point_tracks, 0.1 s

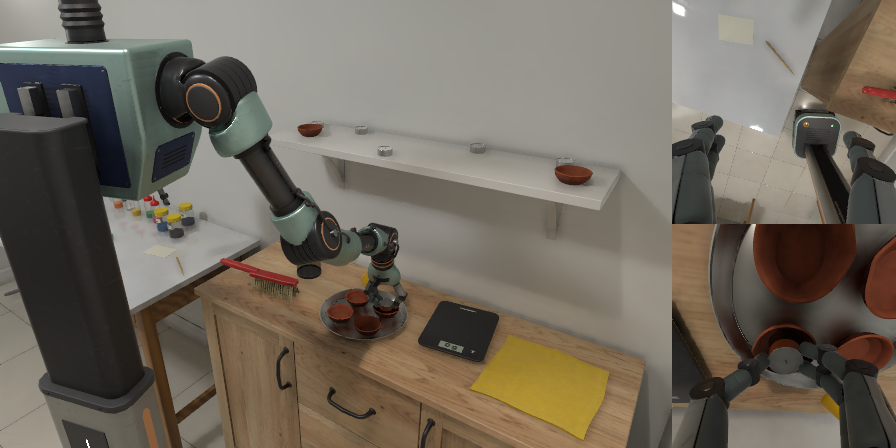R 143 219 1379, 13 78 61, -90 -17 41, 31, tips 0 -24 146, 12 25 146, -12 24 146. L -589 -80 1519, 2 91 42, 94 12 -31, 126, tips 0 75 145, 12 -74 147, -12 -74 147. Base. Camera 834, -2 -90 -43
0: (382.8, 270.1, 1.306)
1: (394.2, 303.1, 1.369)
2: (377.2, 298.8, 1.390)
3: (0.000, -0.024, 0.146)
4: (0.012, 0.025, 0.146)
5: (-0.012, 0.024, 0.146)
10: (137.4, 160.1, 1.468)
11: (164.5, 199.8, 1.497)
12: (125.7, 194.9, 1.542)
13: (0.000, 0.075, 0.145)
14: (0.012, -0.074, 0.147)
15: (-0.012, -0.074, 0.147)
base: (0.000, 0.000, 0.000)

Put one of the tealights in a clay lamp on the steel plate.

0: (382.7, 270.5, 1.306)
1: (394.2, 303.5, 1.369)
2: (377.2, 299.2, 1.390)
3: (0.000, -0.025, 0.146)
10: (137.5, 160.1, 1.468)
11: (164.6, 199.8, 1.497)
12: (125.8, 194.8, 1.542)
